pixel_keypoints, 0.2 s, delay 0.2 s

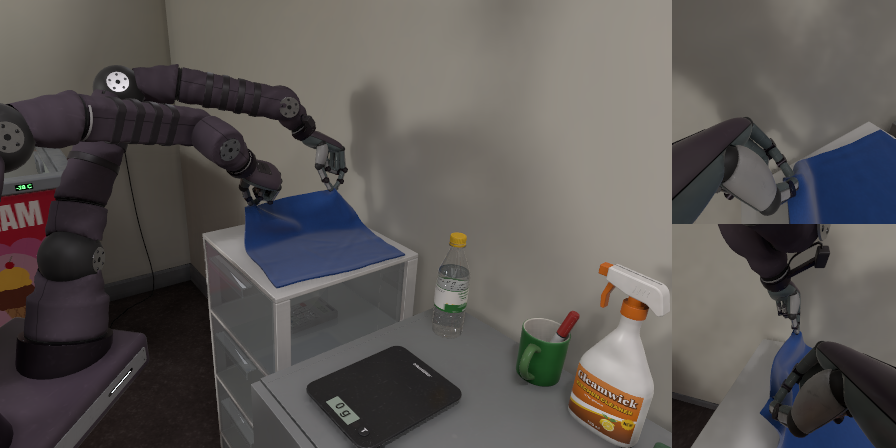R -191 -55 1166, -25 61 75, 87 -20 45, 0, tips 16 35 139, 15 47 139, 7 37 66, -9 36 58, -23 35 52. L -8 -99 1286, 12 98 16, -84 19 -51, 0, tips 16 -34 139, 16 -49 139, 7 -37 66, -9 -36 57, -23 -35 52. Camera 509, 2 -93 -38

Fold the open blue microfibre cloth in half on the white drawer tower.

R448431437430480445438478446t503536483i507469480m500500500r500500500l500500500 L521381426514452452520450452t503465484i506532481m500500500r500500500l500500500
